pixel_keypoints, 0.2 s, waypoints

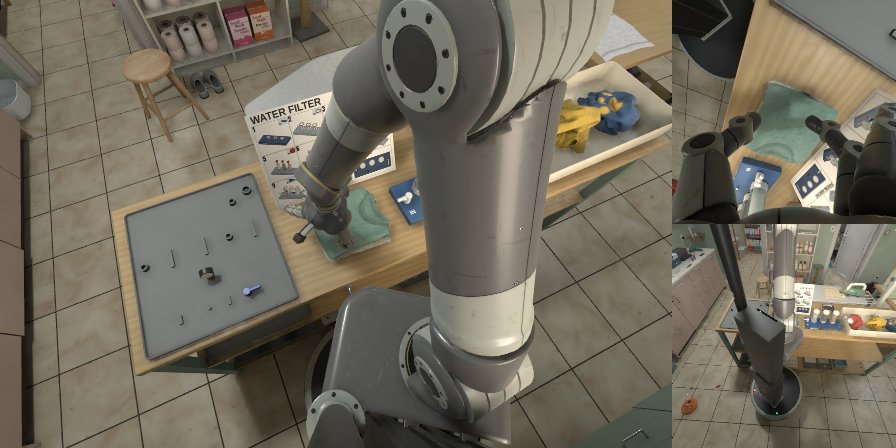R -16 21 825, 2 39 92, -72 -63 29, 60, tips 0 -43 176, 30 122 159, 0 40 178, -30 125 156. Base. Head 12 64. Camera 890, 0 -44 -90

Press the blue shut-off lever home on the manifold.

R468503495487539500458518492t500500500i500503498m500500500r500500500 B500500500
